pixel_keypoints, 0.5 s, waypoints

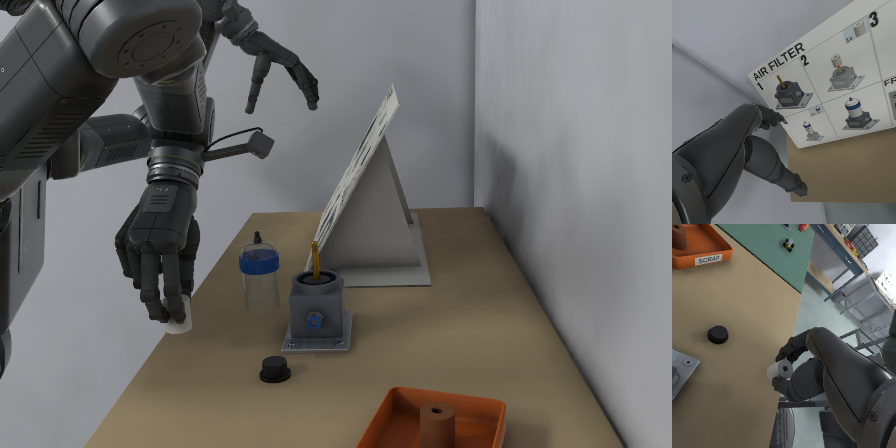R -180 92 790, 4 96 26, -17 27 -95, 20, tips 15 30 124, 24 65 125, 6 66 125, -9 40 59, -21 40 54. L -100 -218 1281, 4 97 26, -97 10 -21, 96, tips 15 12 123, 21 -106 124, 4 -106 125, -13 -107 122, -28 -104 102. Base. Camera 357, -4 -96 -26

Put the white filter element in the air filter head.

R414345520425495510419503528t502520493i498489496m500489496r499501497l500501498 L441222500 B500500500
